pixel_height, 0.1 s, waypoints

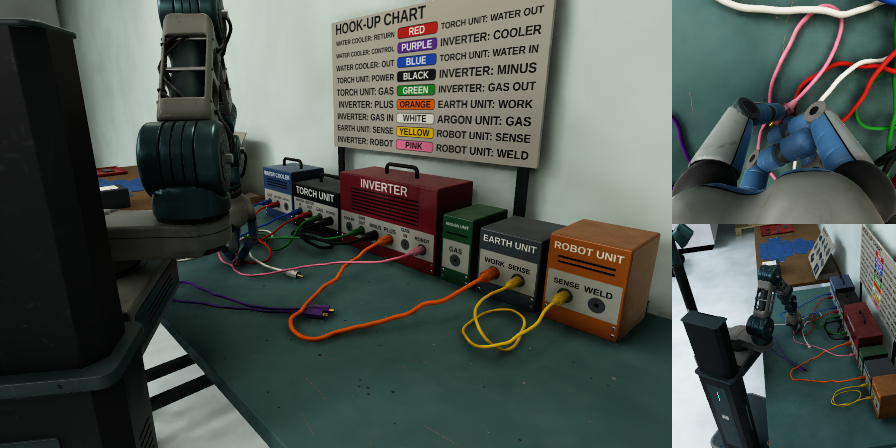R -253 362 998, -2 98 21, 99 0 12, 4, tips 0 -11 157, -13 0 129, 0 12 158, 23 0 97. Base. Camera 391, -1 28 96, 100 2 0

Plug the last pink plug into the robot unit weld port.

R235254026499499500499t500500500i500500500m500500499r501500502 B500500500
